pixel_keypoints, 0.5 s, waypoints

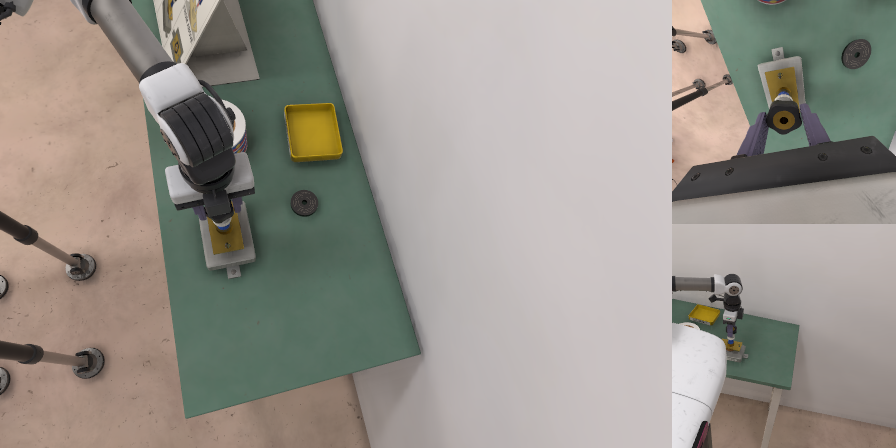R -188 -26 689, -14 36 92, 94 -23 24, 45. Camera 805, 15 -35 -92

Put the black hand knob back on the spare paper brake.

R376430524368479526400481514
